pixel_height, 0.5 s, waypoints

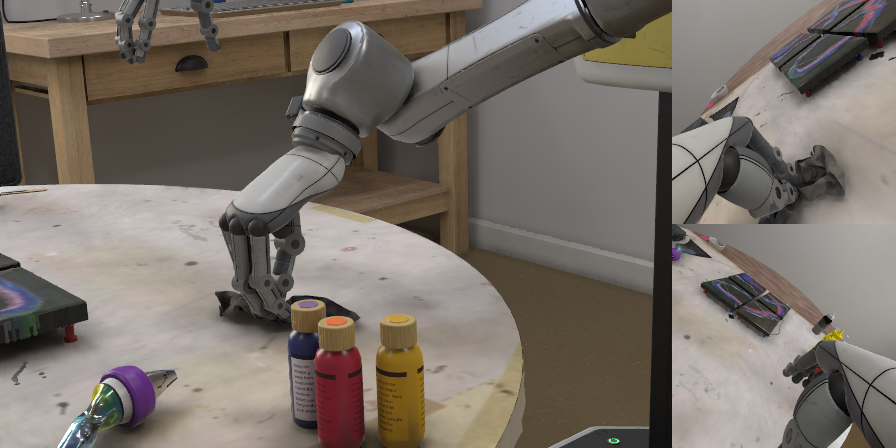R -218 145 1451, 0 100 0, -78 0 -62, 104, tips 9 -10 133, 25 112 135, 7 113 135, -11 113 131. L -78 336 959, 0 100 0, 76 0 65, 0, tips 17 -43 134, 26 -56 136, 5 -53 136, -11 -52 131. Camera 357, -1 26 96, 100 5 0

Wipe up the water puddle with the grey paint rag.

R176046213500500500500 L268301021500500500501t503474488i495517493m500509495r500500500
